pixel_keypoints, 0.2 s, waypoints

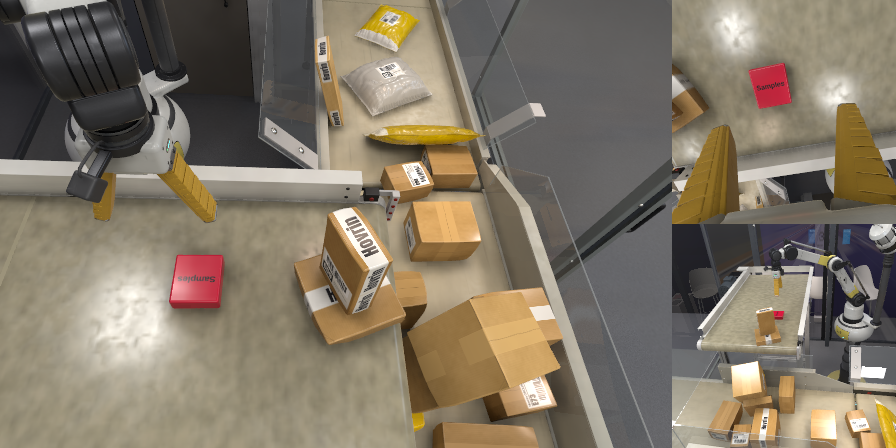R -246 -13 592, -10 53 84, -99 -2 -11, 111. Camera 1171, 10 -53 -84

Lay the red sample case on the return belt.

R295396491370483492272480493
